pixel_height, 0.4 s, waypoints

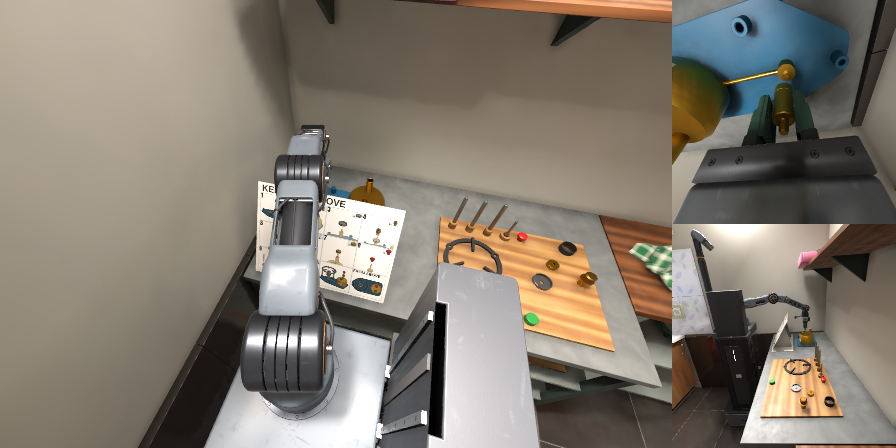R -68 710 741, 0 100 0, -94 0 35, 24. Base. Head -75 52. Camera 835, 0 79 61, 100 0 0

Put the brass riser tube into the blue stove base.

R315182121500486500495 B500500500 E500500
